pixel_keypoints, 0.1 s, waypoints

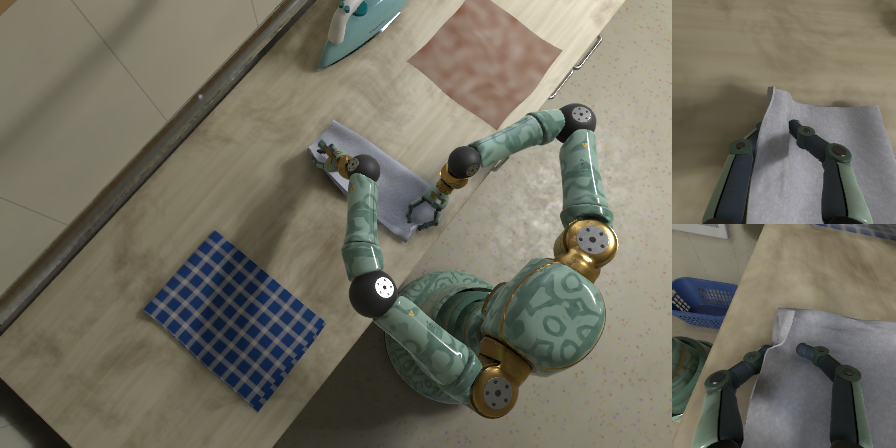R 178 -1 1127, -52 75 40, -83 -56 -5, 17, tips 0 -13 95, 0 14 96. L -41 -157 1138, -56 -30 78, 64 -75 17, 0, tips 0 8 96, 0 -4 98. Camera 1110, 0 -22 -98

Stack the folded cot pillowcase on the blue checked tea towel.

R611437503581503503574495503t500497502i500502502 L511412500483392500479398501t500482490i500527480
